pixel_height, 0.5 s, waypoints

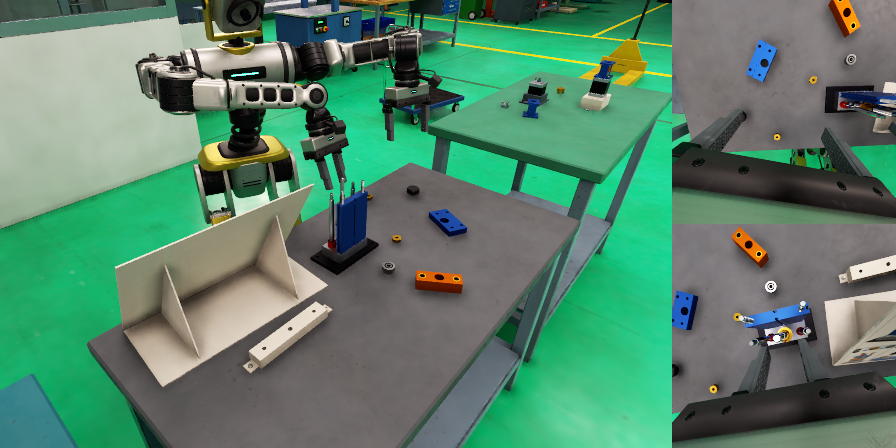R -1 497 953, 26 94 -24, -68 0 -74, 40. L 194 430 1113, 9 99 -13, -84 0 -55, 110. Base. Camera 703, 0 55 84, 100 0 0

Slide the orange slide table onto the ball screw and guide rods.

R290175231503509503500 L409153207495413493500 B500500500
